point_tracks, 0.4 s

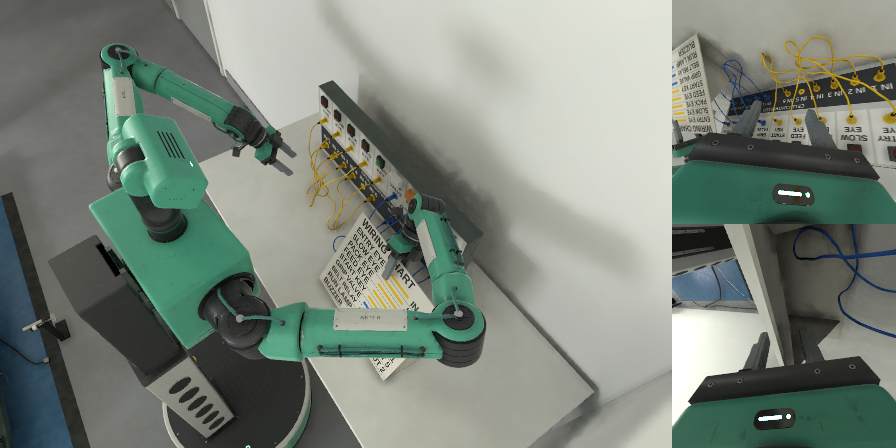R 155 134 1245, -34 81 47, 75 -7 66, 44. L -144 -192 1444, 64 48 60, 9 -82 57, 66. Base. Camera 2127, 0 -57 -82
0: (410.7, 237.2, 1.188)
1: (384.1, 274.1, 1.224)
2: (399.8, 270.8, 1.266)
10: (261.1, 139.5, 1.373)
11: (291.2, 152.1, 1.469)
12: (287.2, 172.4, 1.420)
base: (0.000, 0.000, 0.000)

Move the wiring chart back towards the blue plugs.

0: (421.9, 222.9, 1.158)
1: (394.3, 261.2, 1.194)
2: (410.0, 258.3, 1.236)
10: (261.2, 139.5, 1.373)
11: (291.2, 152.1, 1.468)
12: (287.2, 172.4, 1.420)
